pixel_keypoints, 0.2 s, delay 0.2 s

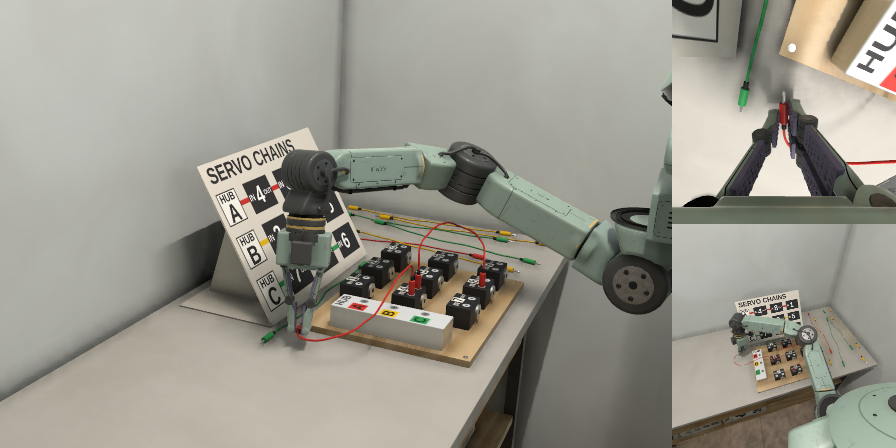R -59 159 1344, -7 99 9, 100 7 -6, 10. Base. Camera 604, 3 -95 -30

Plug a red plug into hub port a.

R469533509455639508469643506 B500500500
